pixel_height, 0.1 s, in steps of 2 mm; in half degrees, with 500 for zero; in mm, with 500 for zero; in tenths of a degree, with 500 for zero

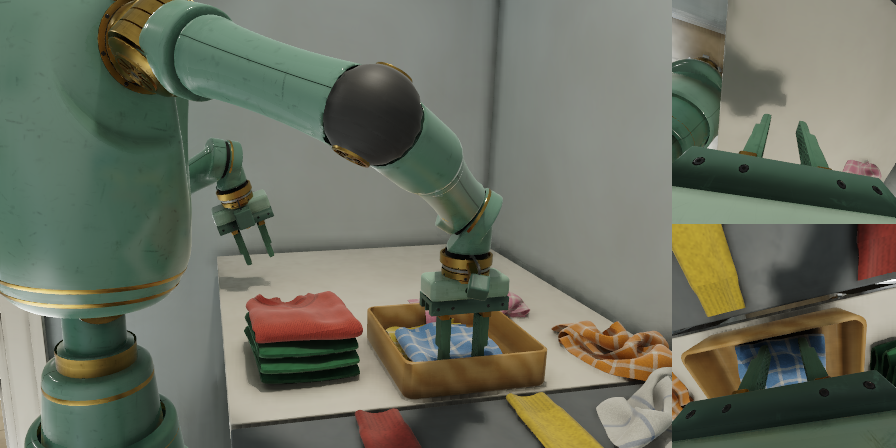R 177 381 784, 0 100 0, -98 0 -21, 40. L -154 352 1183, 29 94 17, 93 -32 20, 36. Base. Camera 1222, 0 24 97, 100 -1 0

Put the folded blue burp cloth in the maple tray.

R458354421 L258253435 B500500500
